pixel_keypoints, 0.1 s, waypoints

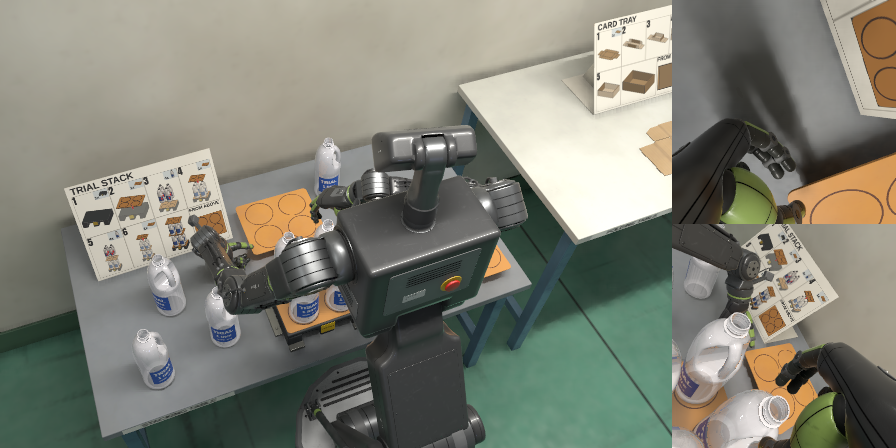R -18 -4 1746, -7 61 79, -88 -41 24, 52, tips 15 13 124, 24 80 126, 6 80 125, -9 40 64, -21 39 58. L -268 87 1980, 69 -14 71, 39 -75 -53, 29, tips 15 -24 124, 24 -68 126, 6 -69 126, -10 -40 66, -21 -39 60. Base. Camera 1684, 4 -61 -79

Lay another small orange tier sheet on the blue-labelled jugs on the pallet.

R495437489506491489479472490t500499500i500500500m500500500r500500501l501499502 L386547507420529508415544506t500496500i500504500m500504500r500500501l500500499 B501500500
